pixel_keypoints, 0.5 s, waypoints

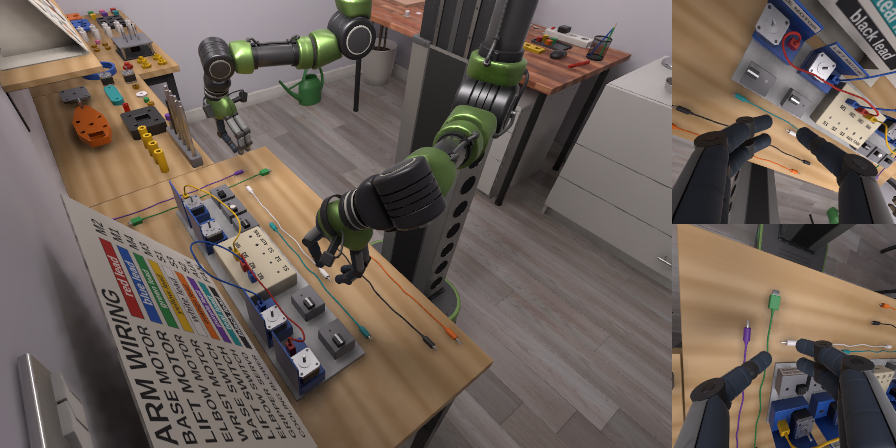R -267 -210 1063, 28 82 49, 74 14 -66, 26, tips 0 -22 145, 12 21 147, -12 21 147. L -7 74 676, -17 64 75, -89 -43 16, 26, tips 0 22 145, 12 -21 147, -12 -21 147. Base. Camera 1502, 2 -72 -70

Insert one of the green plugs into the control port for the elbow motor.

R380361529412396541416400543t500500500i500500499m500500500 L508495500t500501500i500500500m500500500 B500500500
